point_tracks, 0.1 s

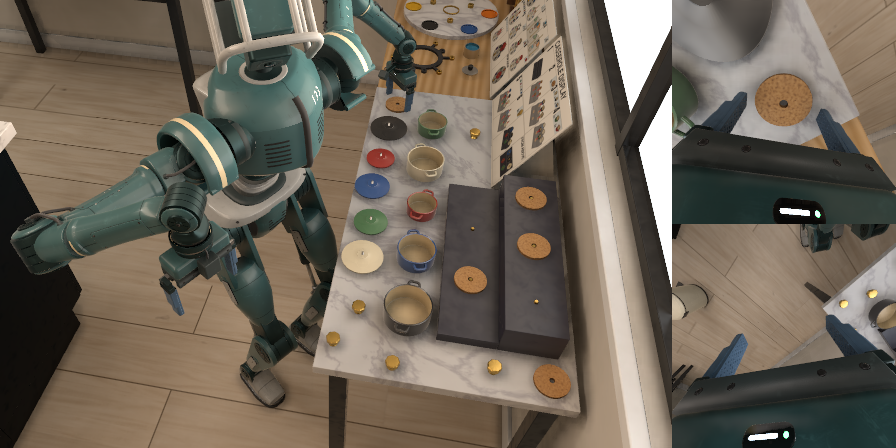R -233 112 1052, -1 66 75, 68 -55 49, 110. L 206 -412 1951, -1 66 75, -49 -65 57, 98. Base. Camera 1216, 1 -66 -75
0: (192.7, 243.4, 0.962)
1: (174.8, 308.6, 1.021)
2: (232.3, 264.8, 1.084)
10: (400.7, 67.0, 1.861)
11: (387.7, 88.9, 1.985)
12: (407.4, 108.0, 1.917)
base: (0.000, 0.000, 0.000)

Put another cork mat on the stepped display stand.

10: (400.4, 70.2, 1.868)
11: (387.5, 91.8, 1.992)
12: (407.2, 110.9, 1.925)
